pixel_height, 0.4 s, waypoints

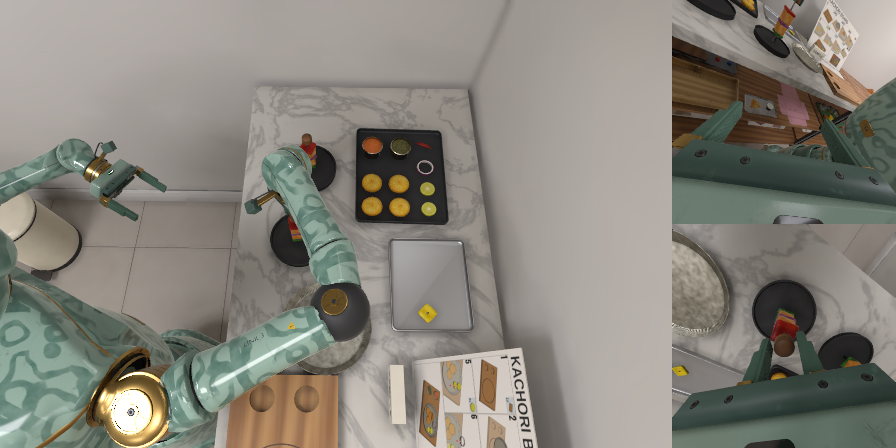R -86 884 403, 0 100 -1, -68 0 73, 34. L -474 971 483, 84 33 -43, -30 -39 -87, 110. Base. Camera 1039, 1 92 40, 100 -1 0

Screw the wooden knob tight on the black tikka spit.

R294215154500451500500 L147200067 B500500501
